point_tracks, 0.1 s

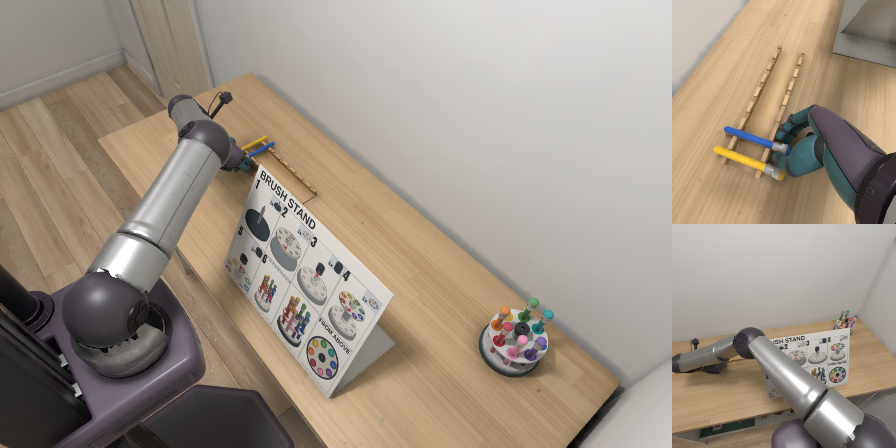R -268 -192 1382, 18 8 98, 60 78 -18, 21, tips 15 29 124, 24 65 125, 6 65 125, -10 40 66, -21 39 59. Base. Camera 1836, 0 -62 -79
0: (226.4, 147.4, 1.264)
1: (239.2, 151.8, 1.385)
2: (247.1, 162.4, 1.378)
3: (0.015, 0.029, 0.124)
4: (0.024, 0.065, 0.125)
5: (0.006, 0.065, 0.125)
6: (-0.010, 0.040, 0.066)
7: (-0.021, 0.039, 0.059)
base: (0.000, 0.000, 0.000)

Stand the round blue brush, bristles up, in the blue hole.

0: (226.5, 147.6, 1.264)
1: (239.5, 152.2, 1.385)
2: (247.0, 162.3, 1.379)
3: (0.015, 0.031, 0.124)
4: (0.024, 0.062, 0.125)
5: (0.006, 0.063, 0.125)
7: (-0.021, 0.039, 0.058)
